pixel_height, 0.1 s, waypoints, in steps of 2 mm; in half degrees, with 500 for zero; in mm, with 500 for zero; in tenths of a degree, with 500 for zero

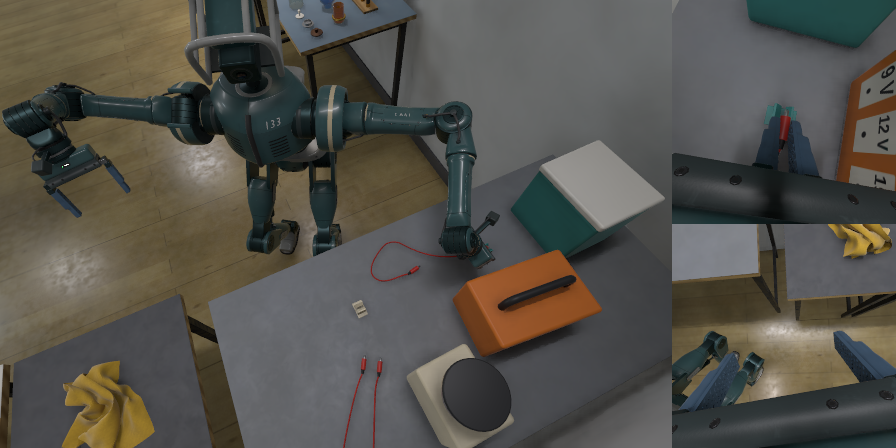R -609 649 441, 23 90 -36, -84 0 -54, 110. L 351 874 385, 56 79 25, 40 0 -92, 11. Base. Camera 1745, -6 88 48, 100 6 0

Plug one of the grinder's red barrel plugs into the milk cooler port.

R100199548501500500500 L493242430500500500489 B500500500
